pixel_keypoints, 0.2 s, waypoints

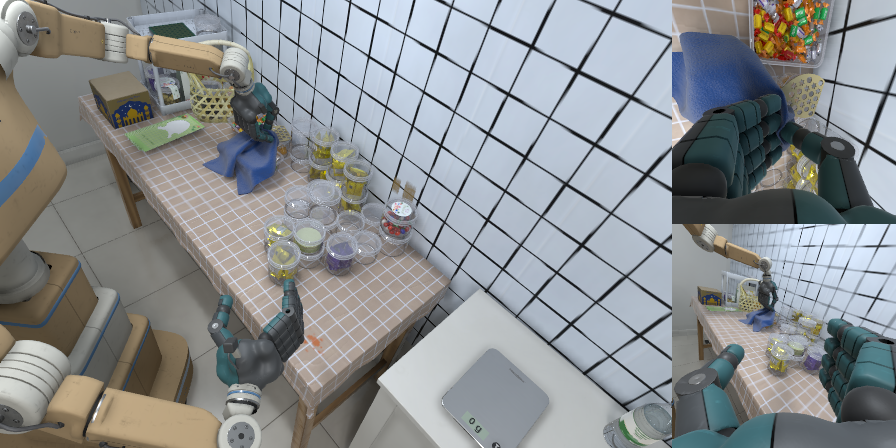R -159 166 867, 2 -73 68, 99 -7 -10, 119, tips 0 -74 180, 43 71 184, 14 71 184, -14 71 184, -43 71 184. L -240 -324 1405, 17 46 87, 73 -65 20, 0, tips 0 9 176, 43 -14 183, 14 -14 183, -14 -14 183, -43 -14 183. Camera 990, 13 -67 -73

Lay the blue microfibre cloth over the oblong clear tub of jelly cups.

R414699500389620500457614500t500499500i500501500m500500500r500500500l500501500 L417324511432358510427363511t500488494i500507498m500507498r500508497l500507498
